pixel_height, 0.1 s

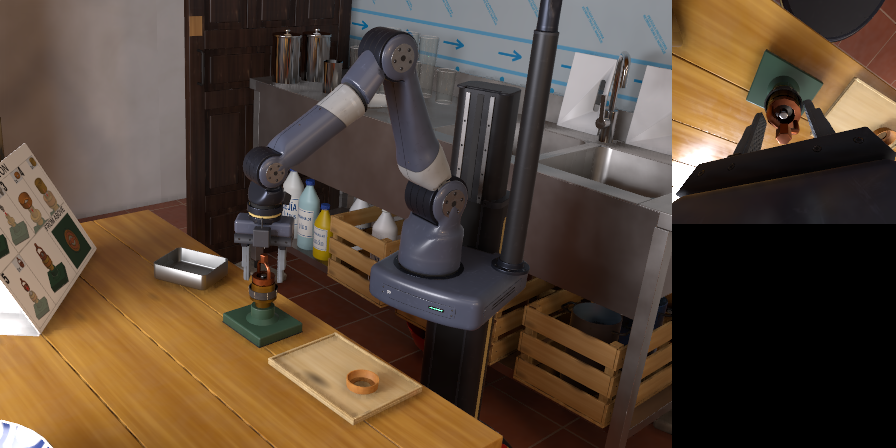R -105 665 1401, 1 100 0, 100 -1 -7, 56. Camera 786, 2 36 93, 100 -6 0

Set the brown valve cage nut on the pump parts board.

R263273121500553500500
